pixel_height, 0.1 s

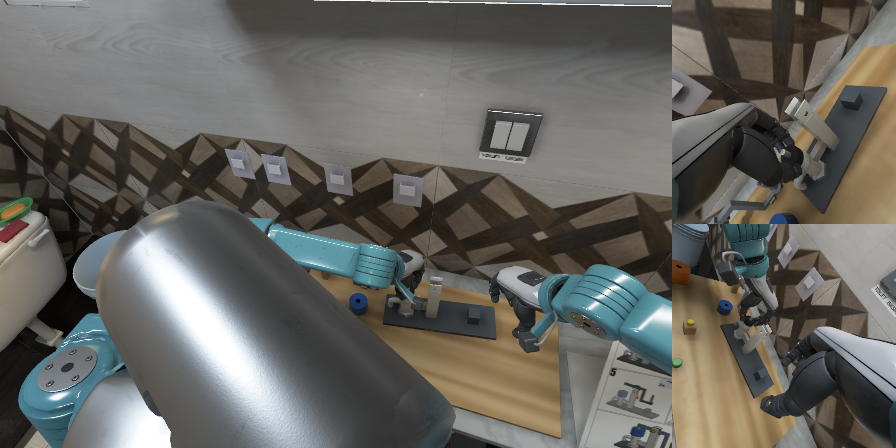R 236 625 342, 0 100 0, -26 0 97, 36, tips 15 12 124, 15 82 126, 7 43 74. L 88 734 475, 1 100 0, -57 1 -82, 23, tips 15 -26 124, 24 -64 126, 7 -64 125. Base. Camera 848, -7 73 68, 100 9 0

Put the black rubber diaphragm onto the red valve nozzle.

R505313223500500500503t500497501i501504500m500501505 L407287112500500500485t502483495i498510497m500506498 B500500500
